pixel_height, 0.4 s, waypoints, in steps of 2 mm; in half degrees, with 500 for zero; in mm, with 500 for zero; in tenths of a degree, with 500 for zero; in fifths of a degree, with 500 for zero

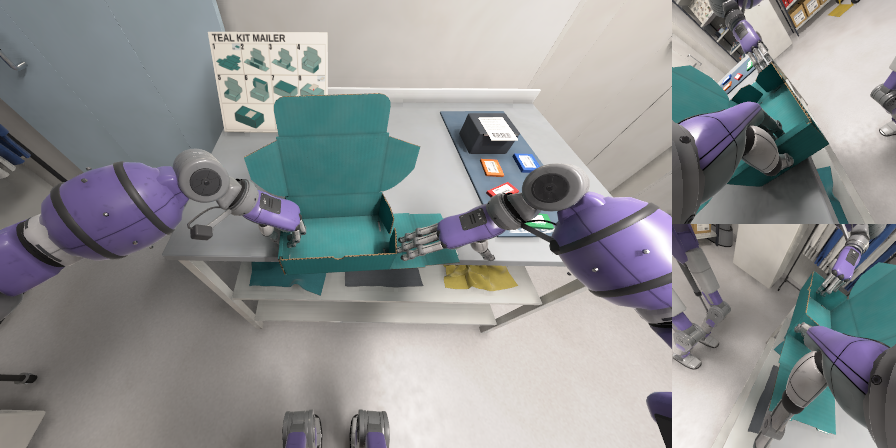R 242 466 243, 12 99 -1, -99 12 6, 96, tips 17 -31 114, 26 143 96, 5 153 102, -17 145 97. L -112 459 283, -6 100 7, -100 -5 -8, 3, tips 14 -37 124, 23 -55 124, 5 -55 123, -10 -43 55. Base. Head 0 54. Camera 1326, 0 81 58, 100 0 0

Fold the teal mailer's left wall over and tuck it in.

R435251430500500500500t500500500i500500500m499501499r500500500 L284240434500500500497t506464481i496519491m500514492r500500500 B500500500 E501500
